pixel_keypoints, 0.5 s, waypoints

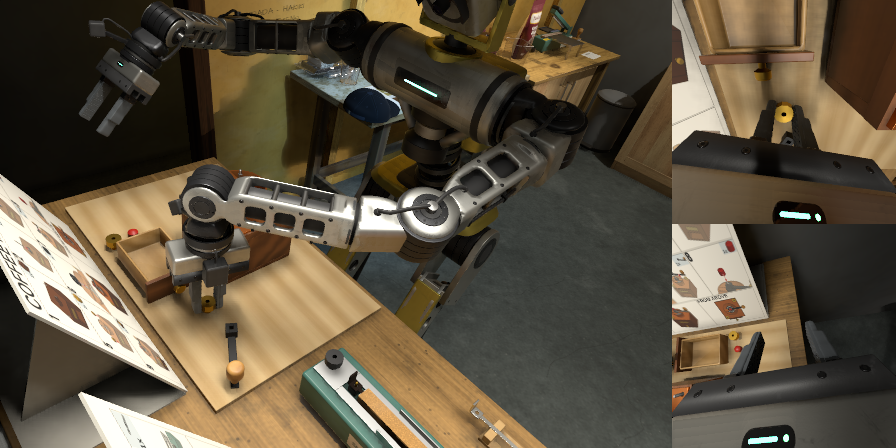R -428 -185 903, -59 81 3, -70 -52 48, 58. L -202 122 795, -17 78 61, 87 -17 46, 23. Base. Camera 643, 16 -78 -61

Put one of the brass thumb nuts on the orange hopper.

R300263500 L377466447382558448371565457 B500500500
